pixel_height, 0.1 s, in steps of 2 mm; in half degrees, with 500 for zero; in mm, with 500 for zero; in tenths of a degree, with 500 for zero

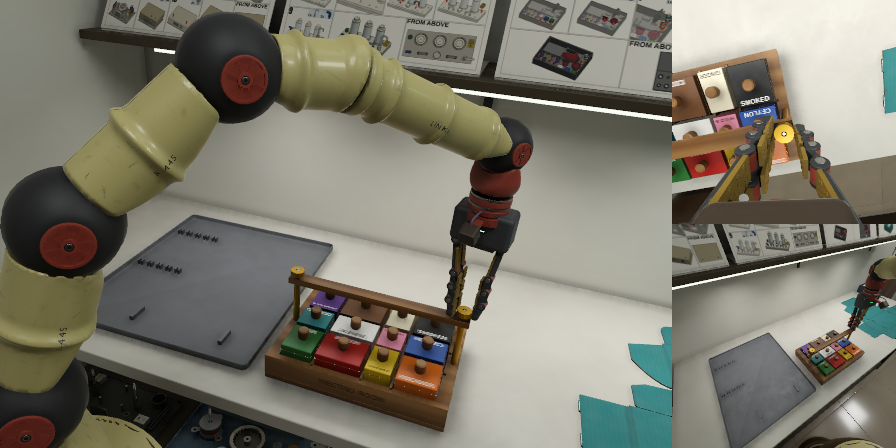R 249 505 737, -2 100 0, 87 2 -50, 25. Base. Camera 1545, 3 45 89, 100 -6 0

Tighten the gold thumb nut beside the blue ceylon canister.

R465303520500500500475 B500500500
